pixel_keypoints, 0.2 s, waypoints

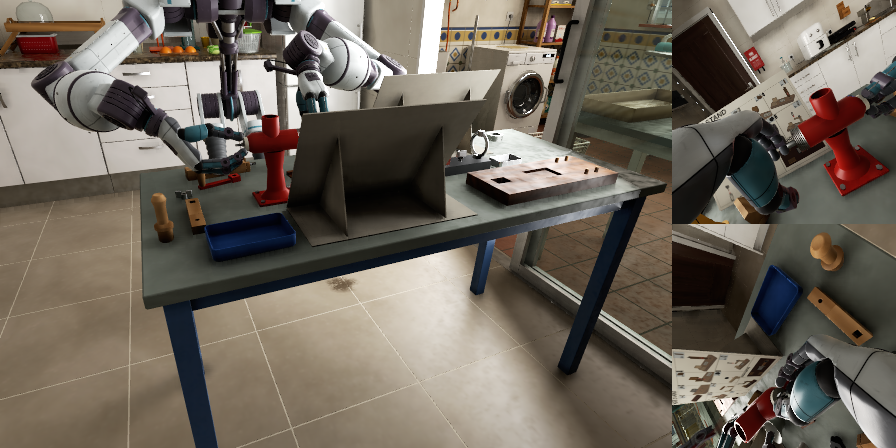R -231 -184 973, 92 -18 36, 16 98 9, 17, tips 21 39 154, 34 77 155, 9 77 155. L -58 -230 1078, 5 97 23, -38 -20 90, 56, tips 21 -20 153, 33 -96 154, 9 -96 154. Base. Camera 1230, 1 -88 -47

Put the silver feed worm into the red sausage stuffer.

R348391500399368500403396501t500500500i500500500m500500500 L472294499t500501500i500500500 B500500500
